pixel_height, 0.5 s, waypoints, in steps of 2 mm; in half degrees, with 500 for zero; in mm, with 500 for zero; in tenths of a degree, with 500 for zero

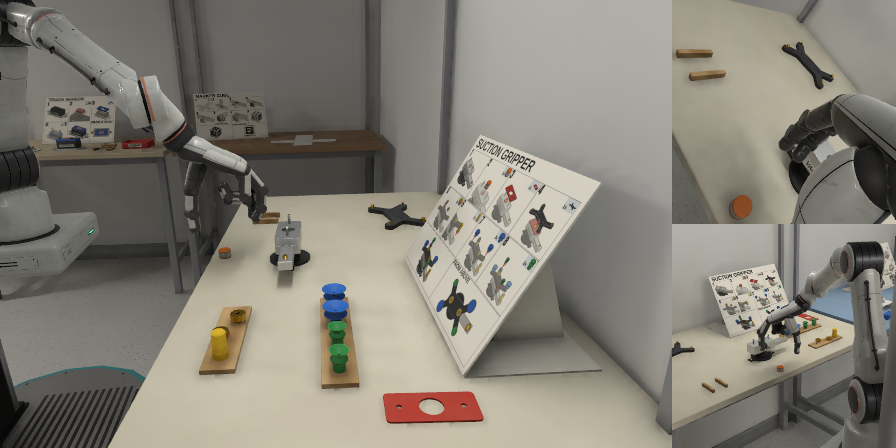R -249 309 991, 1 100 1, 84 -1 54, 112, tips 21 -1 176, 34 135 178, 9 132 178, -14 57 94, -30 55 84. Base. Camera 1253, -1 31 95, 100 2 0

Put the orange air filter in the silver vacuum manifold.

R223224464501500499455t500524500i500474500m500477500r500500499l500500500
